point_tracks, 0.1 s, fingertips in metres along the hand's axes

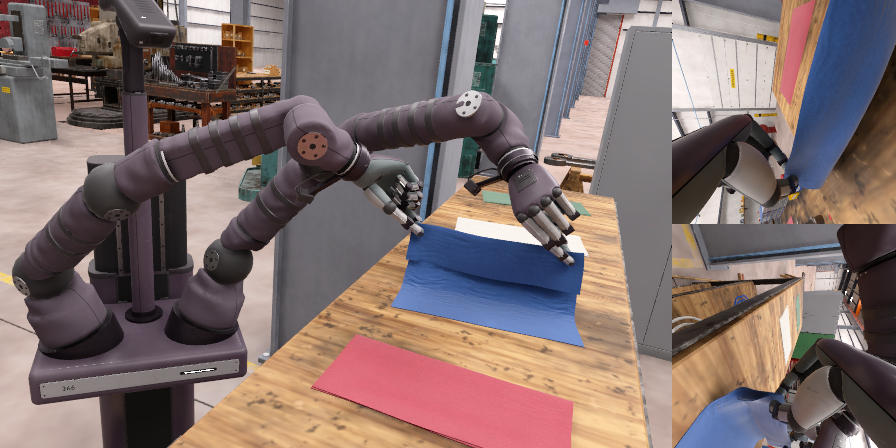R 141 5 899, 67 74 -6, 39 -28 88, 0, tips 14 30 140, 15 44 142, 7 38 66, -9 37 57, -23 35 52. L 358 50 814, 60 80 -4, 40 -26 88, 0, tips 15 -32 140, 15 -47 142, 7 -38 66, -9 -36 58, -23 -36 52. Camera 1575, 7 -95 -32
0: (369.9, 174.7, 0.907)
1: (415.6, 227.7, 0.891)
2: (418.6, 224.3, 0.908)
3 thumb: (0.014, 0.030, 0.140)
4 index: (0.015, 0.044, 0.142)
5 middle: (0.007, 0.038, 0.066)
6 ring: (-0.009, 0.037, 0.057)
7 little: (-0.023, 0.035, 0.052)
10: (518.1, 193.4, 0.818)
11: (565.4, 253.0, 0.823)
12: (565.3, 257.0, 0.805)
13 thumb: (0.015, -0.032, 0.140)
14 index: (0.015, -0.047, 0.142)
15 middle: (0.007, -0.038, 0.066)
16 ring: (-0.009, -0.036, 0.058)
17 little: (-0.023, -0.036, 0.052)

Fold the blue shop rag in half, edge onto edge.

0: (367.0, 146.9, 0.924)
1: (415.3, 194.9, 0.905)
2: (418.3, 192.0, 0.922)
3 thumb: (0.017, 0.053, 0.133)
4 index: (0.020, 0.021, 0.129)
5 middle: (0.007, 0.037, 0.066)
10: (515.1, 159.5, 0.830)
11: (563.1, 217.8, 0.832)
12: (562.9, 220.9, 0.815)
13 thumb: (0.017, -0.054, 0.132)
14 index: (0.019, -0.023, 0.130)
15 middle: (0.007, -0.037, 0.066)
